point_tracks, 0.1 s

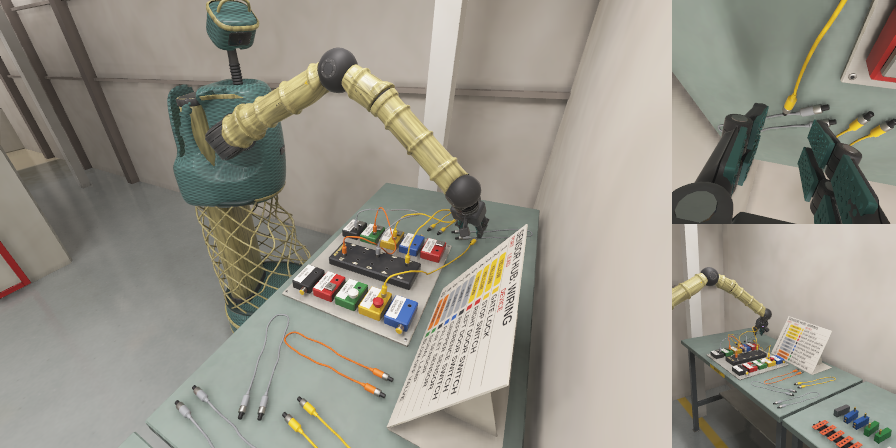R 434 8 990, 46 40 79, -74 -33 59, 43. Base. Camera 1510, -5 -85 -52
0: (467.2, 209.1, 0.895)
1: (482.1, 228.9, 0.971)
2: (462.2, 222.4, 1.009)
base: (0.000, 0.000, 0.000)

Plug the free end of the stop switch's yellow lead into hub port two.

0: (468.7, 216.3, 0.901)
1: (484.0, 227.8, 0.986)
2: (461.8, 221.8, 1.022)
